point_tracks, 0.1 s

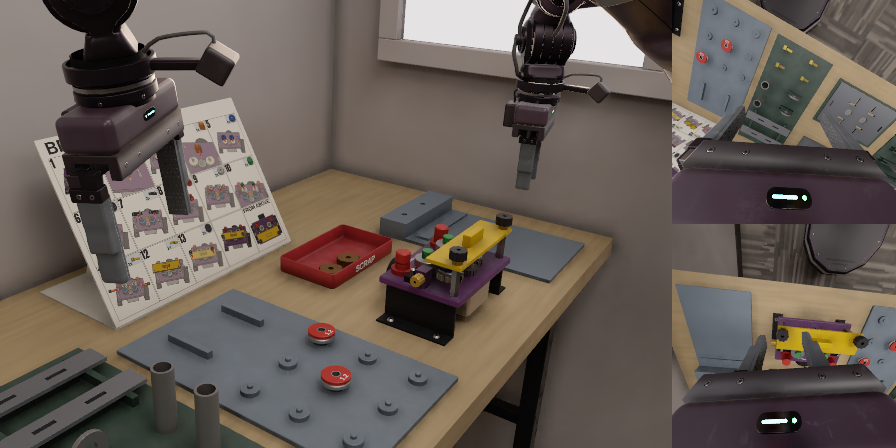R 300 -75 1087, -4 93 38, -41 33 -85, 50. L -162 7 597, 8 88 46, -23 46 -86, 110. Base. Camera 541, 3 -93 -38
0: (536.8, 99.5, 1.042)
1: (529.4, 169.2, 1.117)
2: (521.7, 181.4, 1.057)
10: (117.0, 96.2, 0.542)
11: (109.7, 270.0, 0.541)
12: (179.5, 198.1, 0.653)
base: (0.000, 0.000, 0.000)

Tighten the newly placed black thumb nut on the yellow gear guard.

done
